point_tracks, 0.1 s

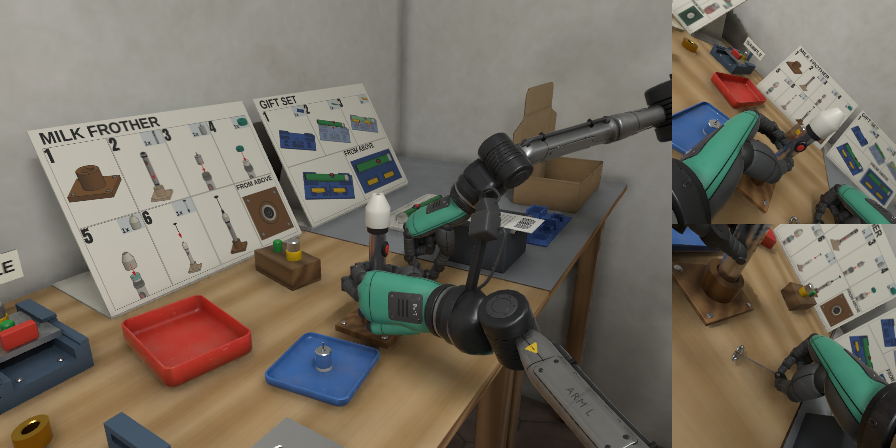R 149 78 843, 8 86 51, -96 -8 27, 0, tips 14 37 124, 17 58 125, 7 45 62, -10 43 56, -22 42 51. L 56 61 689, -6 -17 98, 100 -4 5, 16, tips 13 -32 124, 18 -63 125, 6 -63 125, -10 -43 56, -22 -42 51. Base. Camera 383, -2 -94 -34
0: (427.5, 206.2, 0.782)
1: (432.5, 271.0, 0.840)
2: (420.2, 269.8, 0.845)
3: (0.014, 0.037, 0.124)
4: (0.017, 0.058, 0.125)
5: (0.007, 0.045, 0.062)
6: (-0.010, 0.043, 0.056)
7: (-0.022, 0.042, 0.051)
10: (392.1, 296.3, 0.571)
11: (390.4, 267.8, 0.690)
12: (363.8, 269.1, 0.688)
13: (0.013, -0.032, 0.124)
14: (0.018, -0.063, 0.125)
15: (0.006, -0.063, 0.125)
16: (-0.010, -0.043, 0.056)
17: (-0.022, -0.042, 0.051)
base: (0.000, 0.000, 0.000)

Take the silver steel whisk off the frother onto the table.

0: (427.1, 207.0, 0.783)
1: (432.2, 271.7, 0.841)
2: (419.9, 270.5, 0.846)
3: (0.020, 0.063, 0.113)
4: (0.022, 0.032, 0.112)
10: (391.9, 296.7, 0.571)
11: (384.8, 268.5, 0.690)
12: (369.0, 269.2, 0.689)
13: (0.016, -0.069, 0.105)
14: (0.020, -0.040, 0.116)
15: (0.005, -0.044, 0.116)
